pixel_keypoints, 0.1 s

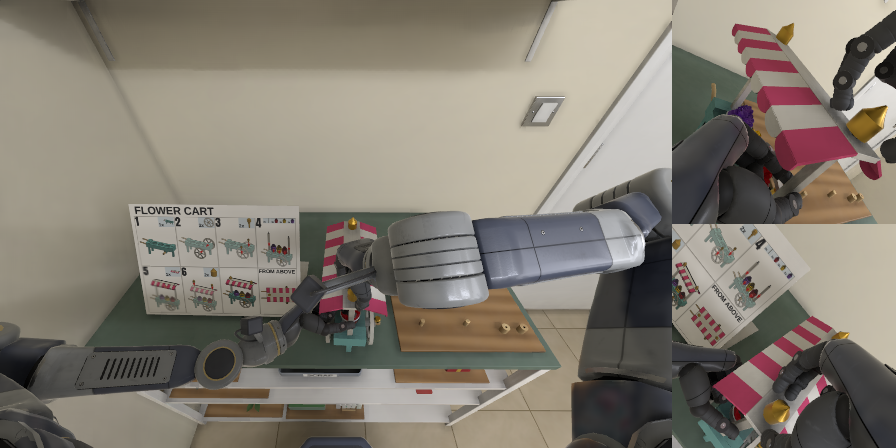R 30 116 405, 1 75 66, -33 -62 71, 35, tips 15 22 125, 24 71 125, 6 72 125, -10 40 66, -21 39 59. L 27 189 473, 96 25 11, -8 66 -75, 0, tips 15 -34 124, 16 -54 126, 7 -45 63, -10 -43 56, -22 -42 51. Base. Head 0 41. Camera 611, 0 -75 -66

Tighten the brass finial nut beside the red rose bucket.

R521527501527616508508582495t500500500i500500500m500500500r500500500l500500500 L454620501512644506512633496t500483494i503517493m500500500r500500500l501500500 B500500500
